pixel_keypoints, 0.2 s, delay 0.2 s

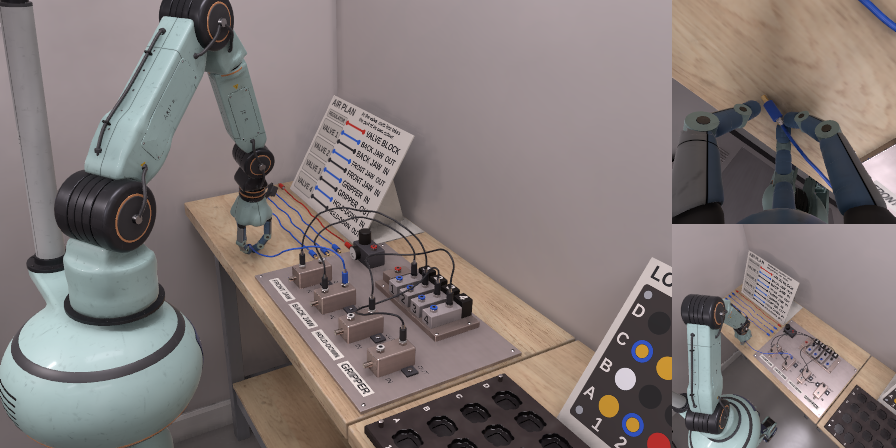R -205 55 1587, -10 80 59, 53 55 -65, 20, tips 0 -38 146, 7 4 147, -7 3 147. Camera 755, -2 -90 -44

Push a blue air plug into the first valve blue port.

R418475493410522497417536502t500500500i500500500m500500500
